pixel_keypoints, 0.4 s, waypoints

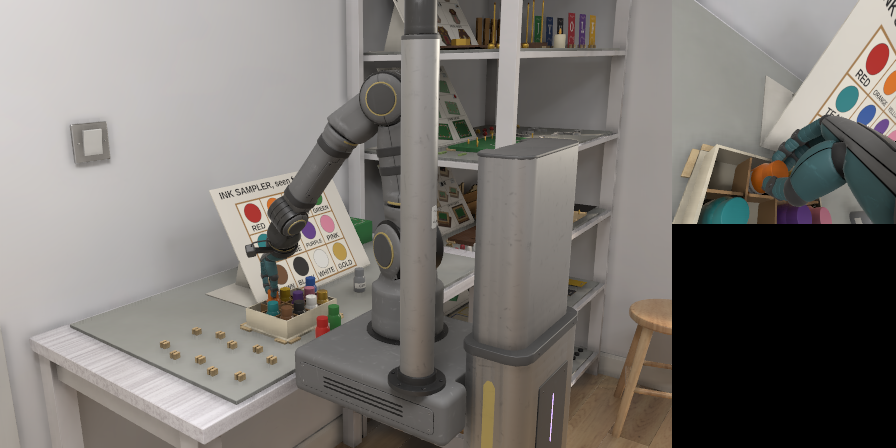R -139 144 1374, 2 97 25, -36 -22 91, 17, tips 13 25 104, 18 53 105, 3 54 105. Base. Camera 559, -2 -97 -25

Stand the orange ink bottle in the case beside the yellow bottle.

R433524501436606506434601496t500507498i500496498m500496498 B500500500
